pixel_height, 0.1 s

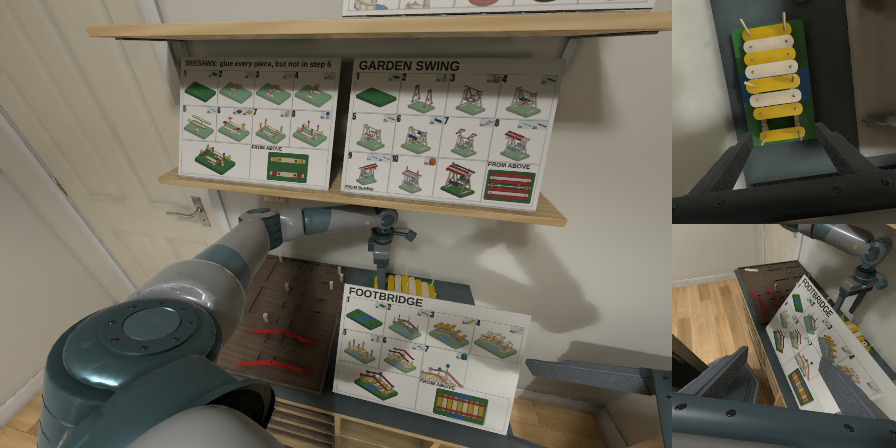R 270 400 122, -53 71 47, 66 0 75, 113. L 161 645 573, 10 99 -2, -21 0 -98, 99. Base. Head 42 36. Camera 744, 0 59 81, 100 0 0

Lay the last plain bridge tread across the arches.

R530403344500500500500 L362276098500501501500 B500500500
